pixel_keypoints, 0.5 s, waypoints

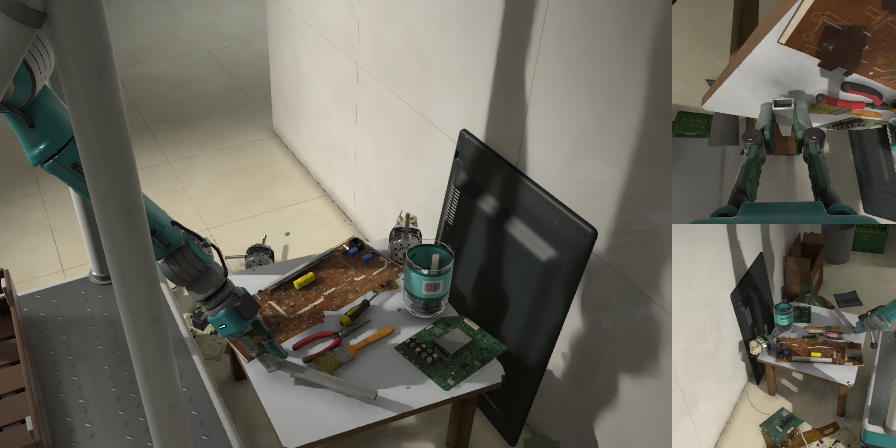R -107 232 1200, 61 76 25, 39 -55 73, 17. Camera 953, 0 -80 -61

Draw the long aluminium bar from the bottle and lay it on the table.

R395639512436719516441706507
